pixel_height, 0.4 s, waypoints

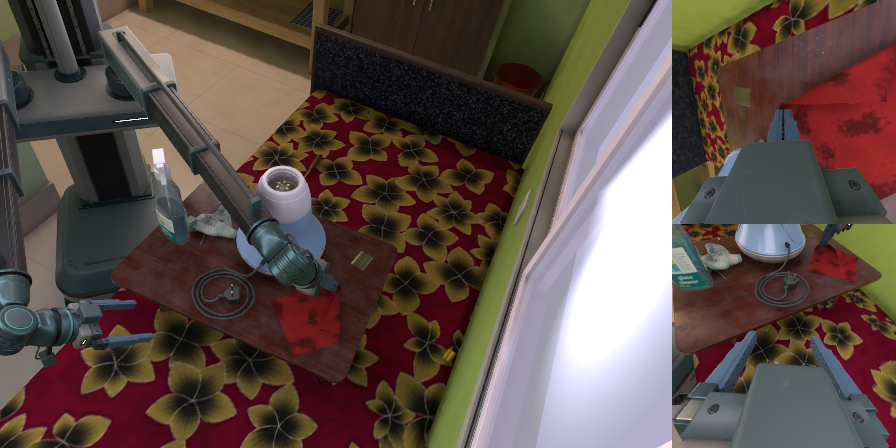R -321 950 520, 64 62 46, 58 1 -81, 80. L 93 998 668, 44 82 37, -32 53 -79, 1. Camera 1245, 8 75 65, 99 -10 0

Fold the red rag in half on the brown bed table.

R137321292500500500500 L331285244500500500499
